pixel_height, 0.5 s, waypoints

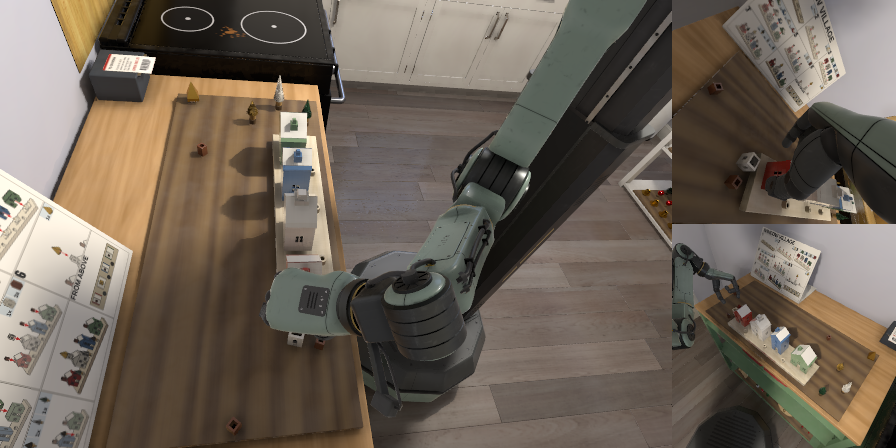R 31 565 262, 6 91 40, -99 0 15, 37, tips 20 15 149, 20 91 150, 8 53 90, -13 49 80. Base. Camera 695, 12 78 61, 99 -15 0

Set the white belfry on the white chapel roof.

R297322092501503500486t500511500i500492500m500500501r500499500
